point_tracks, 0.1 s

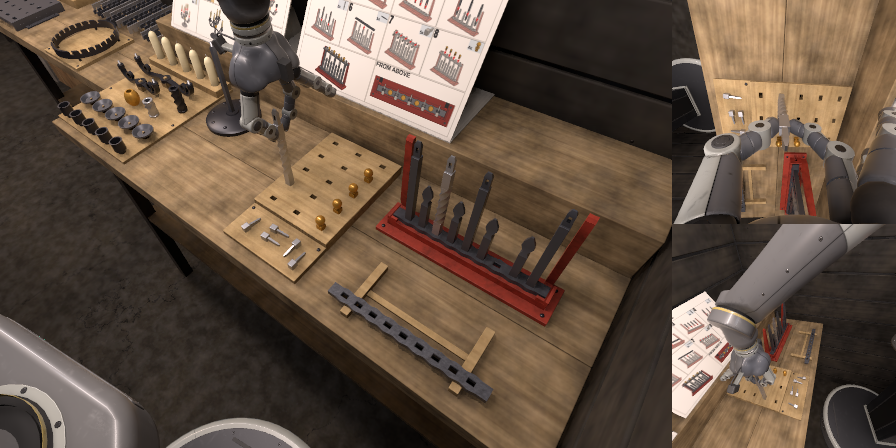R -108 -183 772, 9 58 81, 62 -67 41, 8, tips 0 -17 176, 30 121 160, 0 14 178, -30 121 160. Base. Camera 668, -6 -61 -79
0: (261.7, 67.2, 0.675)
1: (271.7, 128.7, 0.766)
2: (281.8, 120.1, 0.778)
3: (0.000, -0.017, 0.176)
4: (0.030, 0.121, 0.160)
5: (0.000, 0.014, 0.178)
6: (-0.030, 0.121, 0.160)
base: (0.000, 0.000, 0.000)

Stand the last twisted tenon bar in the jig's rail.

0: (261.4, 65.8, 0.673)
1: (272.9, 126.4, 0.766)
2: (280.2, 120.2, 0.774)
3: (0.000, 0.005, 0.164)
4: (0.030, 0.113, 0.166)
5: (0.000, -0.022, 0.157)
6: (-0.030, 0.113, 0.166)
